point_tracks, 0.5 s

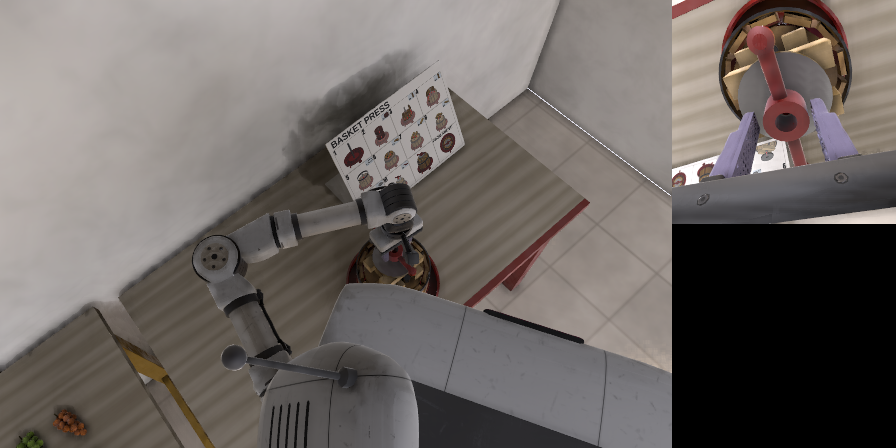R 139 59 1236, 8 45 89, -84 52 -18, 50. Base. Camera 2147, -8 -44 -90
0: (395.4, 225.7, 1.129)
1: (406.4, 240.6, 1.243)
2: (382.1, 256.2, 1.230)
base: (0.000, 0.000, 0.000)

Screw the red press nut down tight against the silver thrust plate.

0: (395.2, 219.4, 1.107)
1: (406.2, 234.2, 1.221)
2: (381.5, 250.2, 1.209)
